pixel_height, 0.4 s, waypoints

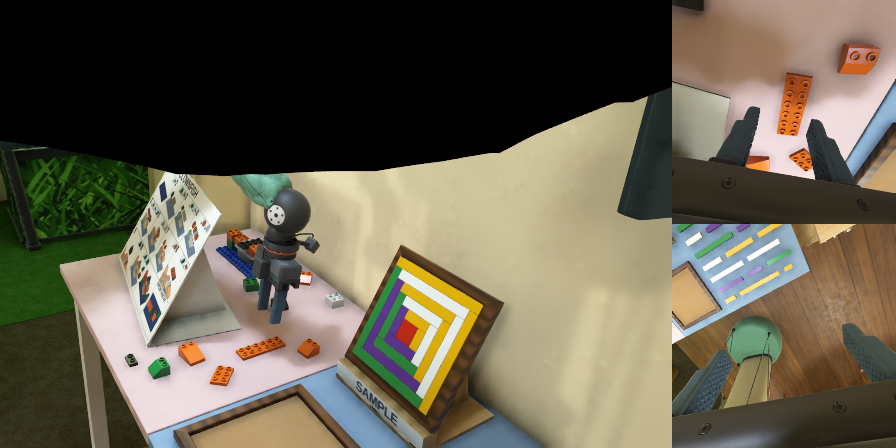R 94 55 247, 0 100 0, 35 0 -93, 110. L -94 596 988, -13 99 -9, 52 -1 -85, 48. Base. Camera 672, 2 38 93, 100 -6 0

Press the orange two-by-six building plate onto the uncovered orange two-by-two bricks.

R541138617 L261327051500492502500 B500500500
